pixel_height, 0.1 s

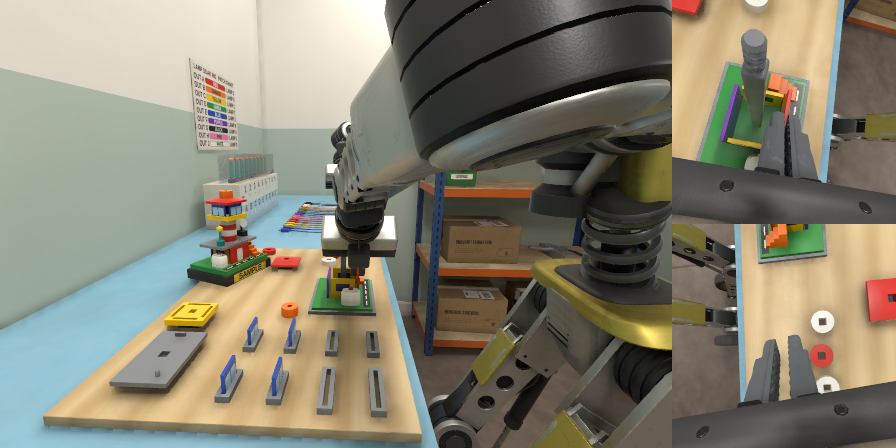R 34 148 775, 4 87 -50, -100 0 -9, 10. L 39 203 550, 4 77 64, 100 0 -5, 3. Base. Camera 274, 0 22 98, 100 0 0

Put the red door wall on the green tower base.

R349213126 L357268070499500500498 B500500500
